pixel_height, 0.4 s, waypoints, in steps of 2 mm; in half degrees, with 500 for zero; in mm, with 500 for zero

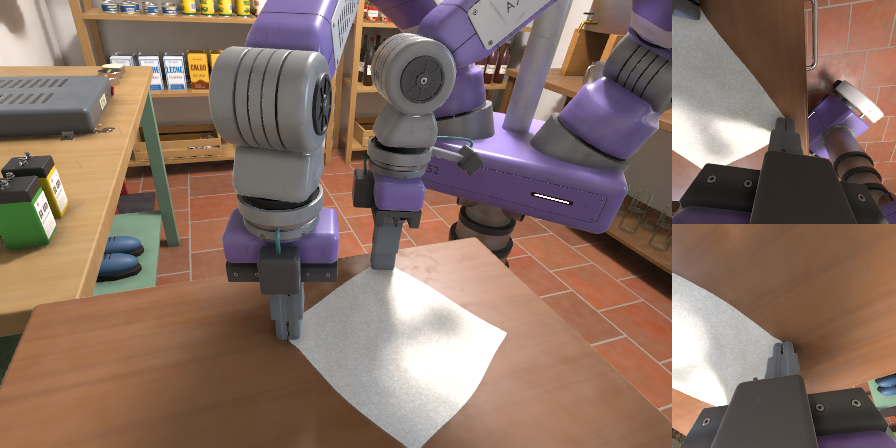R -30 302 280, 4 100 0, -100 4 -2, 1. L 78 302 393, 0 100 -5, -2 5 100, 0. Camera 1137, 3 54 84, 100 -6 0

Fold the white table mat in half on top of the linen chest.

R290304429500502500499 L384244429500500499499
